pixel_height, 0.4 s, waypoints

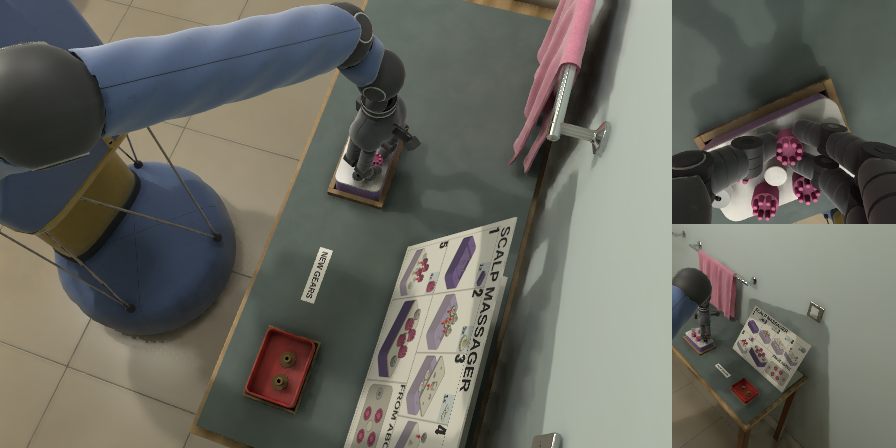R 23 1030 549, 0 100 0, -73 0 -69, 9, tips 0 -15 175, 15 17 177, -15 15 177. Camera 1114, -5 93 37, 100 5 0

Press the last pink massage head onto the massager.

R377156087500500500507t500497500i500503500m500503500
